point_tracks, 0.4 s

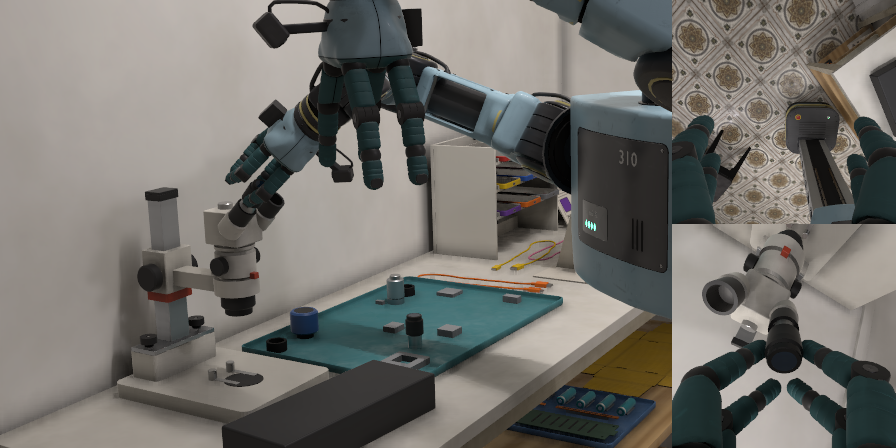R -121 -56 1470, -66 54 52, -20 54 -81, 23, tips 19 -19 131, 19 20 131, -19 10 129, -19 -10 128. L 28 -54 921, 5 98 21, -28 -18 94, 112, tips 19 66 131, 19 -66 131, -19 -66 131, -19 66 131. Base. Camera 567, -5 -98 -20
0: (302.4, 129.1, 1.407)
1: (248.7, 172.9, 1.488)
2: (240.1, 189.4, 1.452)
3: (0.019, -0.019, 0.131)
4: (0.019, 0.020, 0.131)
5: (-0.019, 0.010, 0.129)
6: (-0.019, -0.010, 0.128)
10: (362.0, 13.6, 0.897)
11: (345.9, 149.3, 0.983)
12: (394.8, 169.5, 0.859)
13: (0.019, 0.066, 0.131)
14: (0.019, -0.066, 0.131)
15: (-0.019, -0.066, 0.131)
16: (-0.019, 0.066, 0.131)
base: (0.000, 0.000, 0.000)

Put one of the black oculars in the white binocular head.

0: (300.7, 137.0, 1.415)
1: (244.2, 182.0, 1.488)
2: (238.6, 192.8, 1.465)
3: (0.019, -0.012, 0.129)
4: (0.021, 0.009, 0.127)
5: (-0.019, 0.011, 0.129)
6: (-0.019, -0.011, 0.129)
10: (362.0, 13.5, 0.897)
11: (345.8, 149.4, 0.983)
12: (394.8, 169.3, 0.859)
